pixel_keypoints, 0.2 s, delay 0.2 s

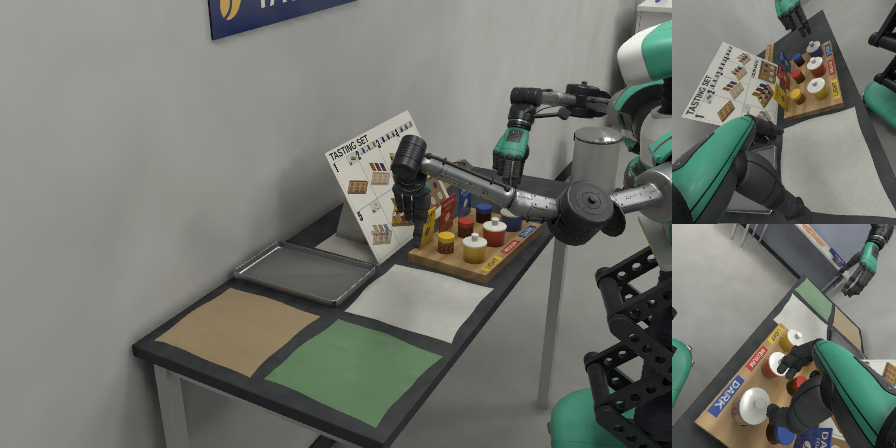R 450 -102 1864, 2 91 42, -47 38 -80, 42, tips 15 18 124, 23 75 125, 6 75 125, -10 41 66, -22 39 60. L 170 12 1514, 2 91 42, -18 42 -89, 96, tips 15 12 123, 21 -106 124, 4 -106 125, -13 -107 122, -28 -104 102. Base. Camera 1676, -3 -91 -42

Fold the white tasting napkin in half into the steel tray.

R680372498679433497673445500t500500500i500500500m500500500l500500500 L582428498578528499582492499 B520568474
